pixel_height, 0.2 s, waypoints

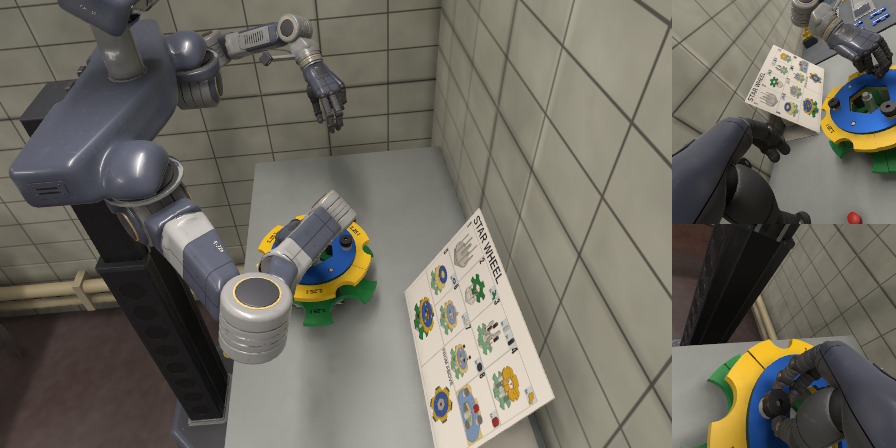R -148 807 718, -1 100 0, -74 -1 67, 15, tips 9 31 123, 24 65 126, 4 58 123, -10 42 56, -22 42 51. L -71 659 1053, 11 98 -18, -49 21 84, 63, tips 15 -8 124, 24 -86 125, 6 -85 125, -10 -40 66, -22 -39 59. Base. Camera 974, -5 69 72, 100 7 0

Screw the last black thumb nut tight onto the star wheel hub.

R294264168500501500485t517535483i496475489m501488493r500500500l500500500 L326121314500500500499t500500500i500500500m500500500r500500499l500500500 B500500500
